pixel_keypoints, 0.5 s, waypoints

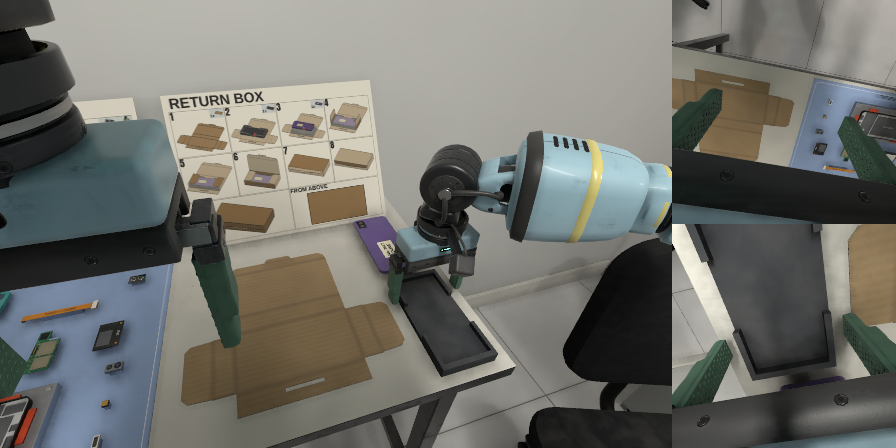R 150 107 548, 0 80 60, -96 17 -23, 105. L -125 70 189, 0 80 61, -97 15 -20, 110. Base. Camera 445, 0 -80 -61

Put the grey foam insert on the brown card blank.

R600516511618585509553610510 L153391500 B500500500
